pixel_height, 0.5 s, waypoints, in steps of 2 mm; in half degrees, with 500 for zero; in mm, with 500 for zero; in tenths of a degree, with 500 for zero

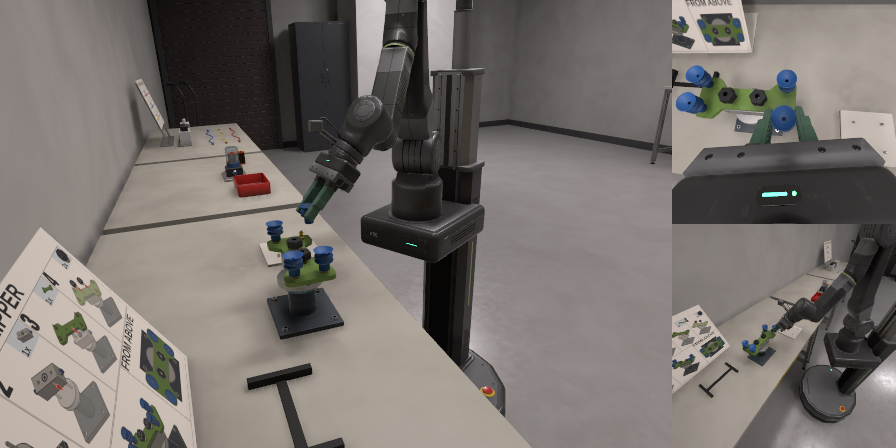R -71 285 838, -60 74 -31, -46 0 89, 31. Base. Camera 1323, -2 35 94, 100 5 0

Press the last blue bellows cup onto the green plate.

R298220511500500500469 B500500500
